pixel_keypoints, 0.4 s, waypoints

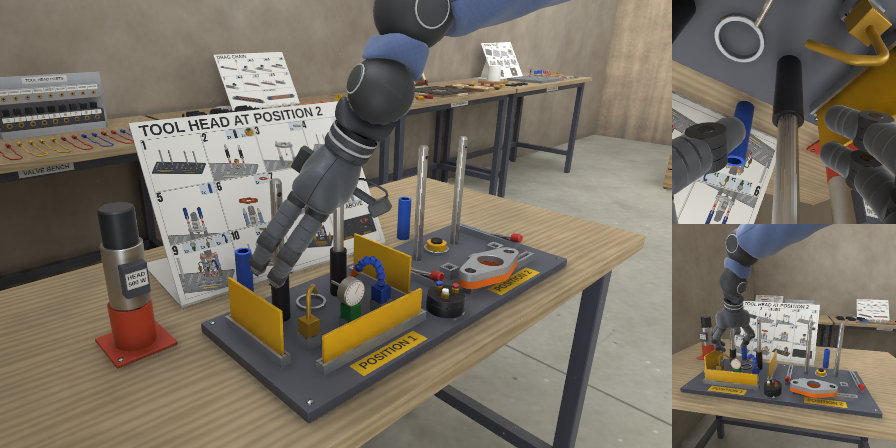R -73 45 717, -47 75 46, -31 34 -89, 58, tips 0 -41 177, 15 40 178, -15 40 178. Base. Camera 1213, 0 -93 -36

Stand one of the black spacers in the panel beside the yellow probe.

R486460507455548496438574519t500509500i500490500m500490500 B500500500
